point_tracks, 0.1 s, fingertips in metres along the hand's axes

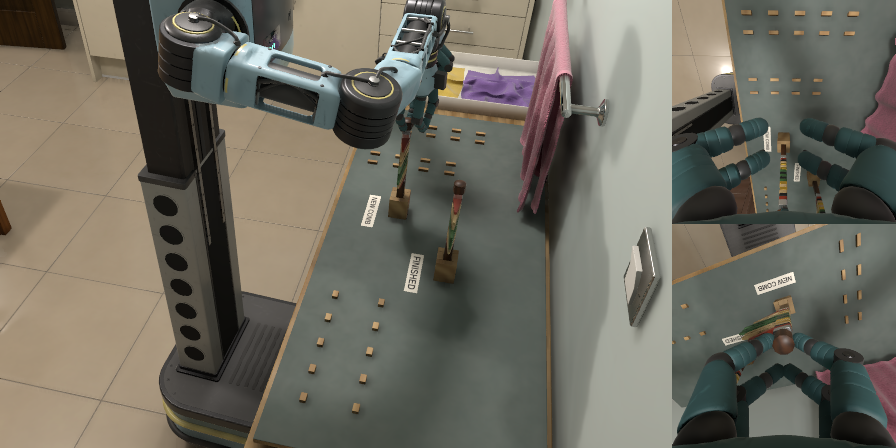R 158 -199 1334, 0 77 64, 49 -56 67, 15, tips 18 -16 130, 19 15 130, -19 6 127, -19 -6 127. L 183 -318 1471, -2 75 66, 98 16 -15, 26, tips 19 21 109, 19 -21 109, -19 -21 109, -19 21 109. Base. Camera 976, 2 -75 -66
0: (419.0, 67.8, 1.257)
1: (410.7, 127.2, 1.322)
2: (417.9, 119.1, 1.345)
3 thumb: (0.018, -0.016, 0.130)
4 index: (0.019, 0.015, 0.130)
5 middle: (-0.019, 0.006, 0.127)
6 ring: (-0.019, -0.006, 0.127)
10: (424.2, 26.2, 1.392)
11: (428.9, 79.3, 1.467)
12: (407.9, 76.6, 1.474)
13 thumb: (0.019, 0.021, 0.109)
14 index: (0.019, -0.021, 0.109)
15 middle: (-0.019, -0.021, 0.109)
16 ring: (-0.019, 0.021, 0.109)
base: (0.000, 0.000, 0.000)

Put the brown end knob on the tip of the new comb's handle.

0: (417.4, 69.5, 1.253)
1: (409.1, 126.5, 1.325)
2: (416.3, 123.0, 1.335)
3 thumb: (0.018, -0.006, 0.126)
4 index: (0.019, -0.003, 0.122)
5 middle: (-0.019, 0.000, 0.123)
6 ring: (-0.019, 0.000, 0.123)
10: (424.2, 26.3, 1.392)
11: (429.0, 79.3, 1.467)
12: (407.8, 76.6, 1.474)
14 index: (0.019, -0.021, 0.108)
15 middle: (-0.019, -0.021, 0.108)
16 ring: (-0.019, 0.021, 0.108)
